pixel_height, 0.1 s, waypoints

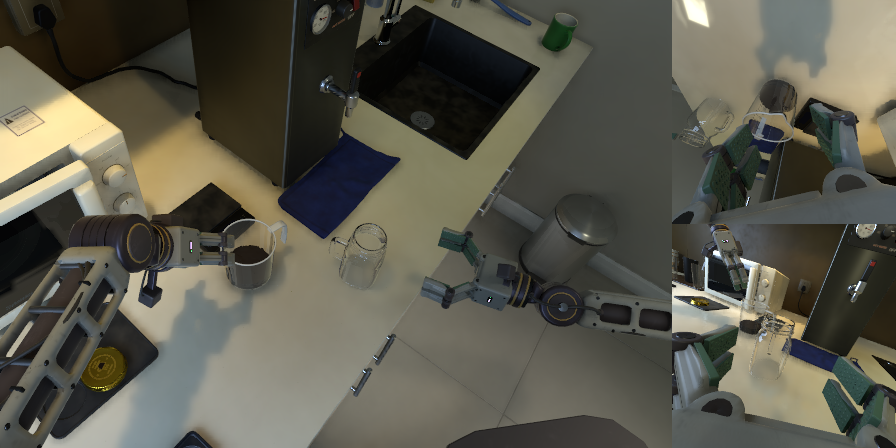R 286 754 473, -91 13 39, 40 -1 92, 110. L -128 716 435, 33 81 48, -94 34 7, 74. Camera 876, 11 81 58, 99 -13 0

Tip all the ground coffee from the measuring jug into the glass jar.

R439256136500500500500 L231231171500513513496
